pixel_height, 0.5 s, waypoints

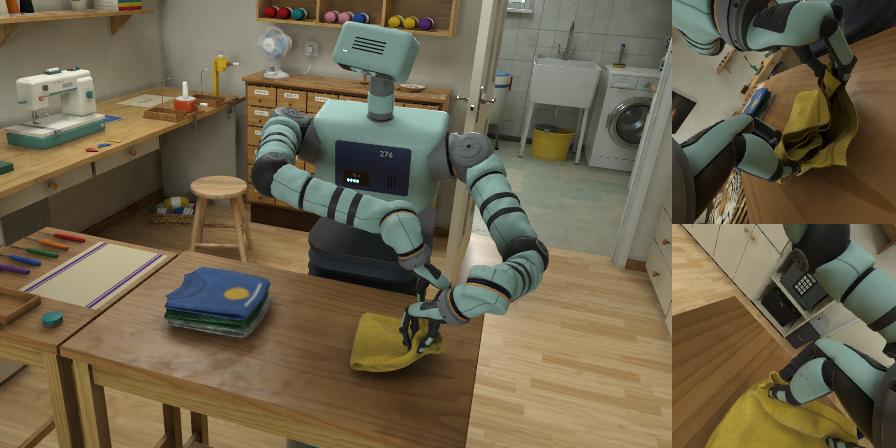R 223 621 1008, -10 99 3, 95 11 -29, 1, tips 11 28 105, 14 41 105, 4 43 106. L 180 623 889, -14 99 2, 79 13 -59, 1, tips 12 -27 105, 22 -40 105, 4 -41 106. Base. Camera 689, 2 40 92, 100 -5 0

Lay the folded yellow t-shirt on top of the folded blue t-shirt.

R376233218497501488499t503518494i502490496m500495497 L357271200500464483499t502480493i494510495m500507496
